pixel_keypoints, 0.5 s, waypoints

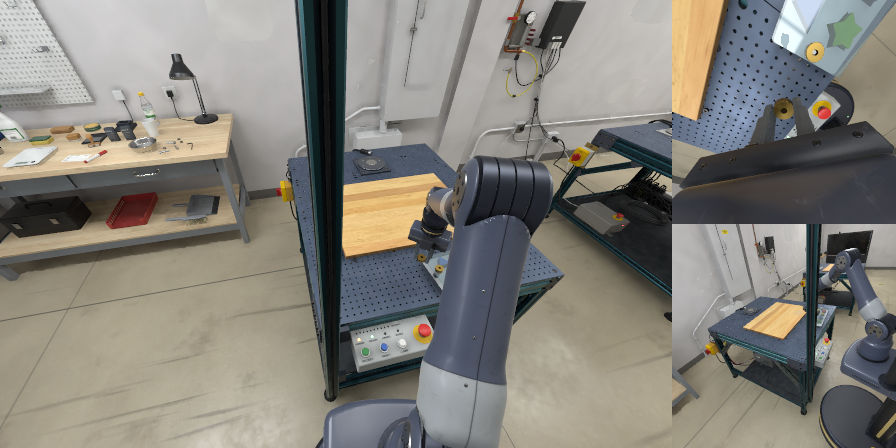R 273 105 825, -1 73 68, 87 34 -35, 27. Base. Head 0 43. Camera 776, 0 -73 -68

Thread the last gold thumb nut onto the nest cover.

R594507500581545494587549506 B582419580
